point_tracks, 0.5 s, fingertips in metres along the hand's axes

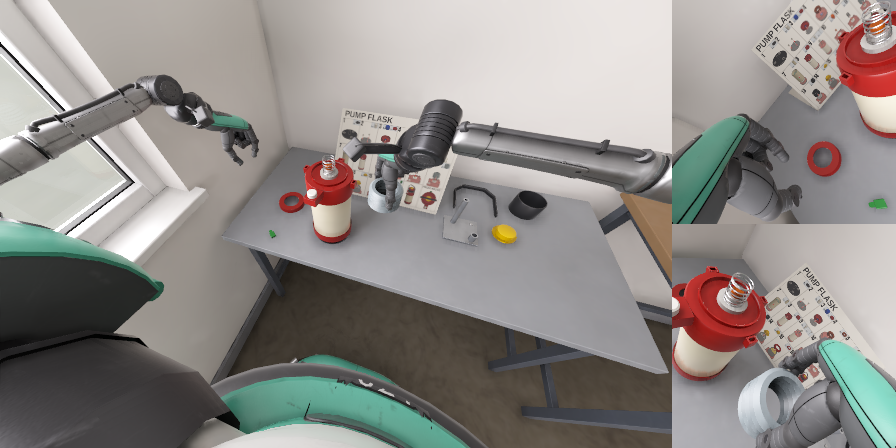R 111 -80 509, 4 60 80, -8 -79 60, 71, tips 15 0 125, 23 91 128, 7 81 126, -10 43 56, -22 42 51. L -244 -184 612, 3 62 78, -64 61 -46, 17, tips 15 -25 124, 16 -69 125, 6 -44 74, -10 -40 66, -22 -39 60. Base. Head 19 48. Camera 1345, -2 -62 -79
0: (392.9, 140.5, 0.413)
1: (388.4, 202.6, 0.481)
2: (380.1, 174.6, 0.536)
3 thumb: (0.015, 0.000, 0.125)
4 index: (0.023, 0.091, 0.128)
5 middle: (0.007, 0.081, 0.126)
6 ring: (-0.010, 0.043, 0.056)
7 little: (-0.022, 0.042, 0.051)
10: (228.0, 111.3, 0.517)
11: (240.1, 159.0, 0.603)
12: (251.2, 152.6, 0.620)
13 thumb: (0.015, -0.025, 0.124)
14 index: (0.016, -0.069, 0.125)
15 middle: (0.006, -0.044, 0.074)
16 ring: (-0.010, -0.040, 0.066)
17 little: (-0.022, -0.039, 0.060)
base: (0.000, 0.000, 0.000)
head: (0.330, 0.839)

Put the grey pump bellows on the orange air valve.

0: (361.0, 81.2, 0.379)
1: (362.7, 154.7, 0.451)
2: (354.6, 134.3, 0.497)
3 thumb: (0.014, 0.017, 0.126)
5 middle: (0.006, 0.065, 0.122)
6 ring: (-0.010, 0.042, 0.057)
10: (228.1, 111.4, 0.518)
11: (240.1, 159.0, 0.603)
12: (251.3, 152.6, 0.620)
13 thumb: (0.015, -0.024, 0.124)
14 index: (0.015, -0.069, 0.125)
15 middle: (0.006, -0.044, 0.073)
17 little: (-0.021, -0.039, 0.060)
